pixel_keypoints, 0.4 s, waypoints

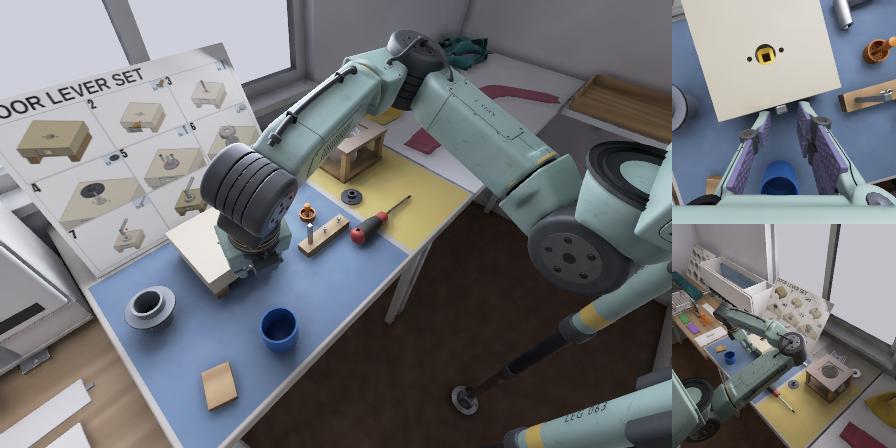R -133 66 518, -21 40 89, 86 -35 36, 35. Base. Camera 504, 4 -67 -75

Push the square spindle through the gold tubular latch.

R494413555466485533485466536 B500500500
